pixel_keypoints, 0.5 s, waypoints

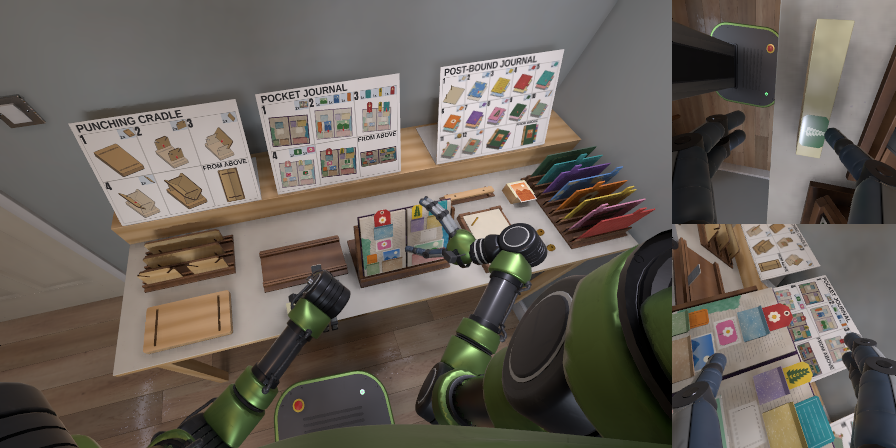R 213 8 782, -76 -44 49, 16 -85 -51, 126, tips 0 -74 146, 12 73 147, -12 73 147. L -28 233 831, 3 64 77, -23 -74 63, 87, tips 0 54 145, 12 -50 147, -12 -50 147. Base. Camera 1703, 0 -53 -85

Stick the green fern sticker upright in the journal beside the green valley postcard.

R625536500573535497589468502t500500500i500500500m500500500 L486595494486604489492649501t500491500i500500500m500500500 B500500500
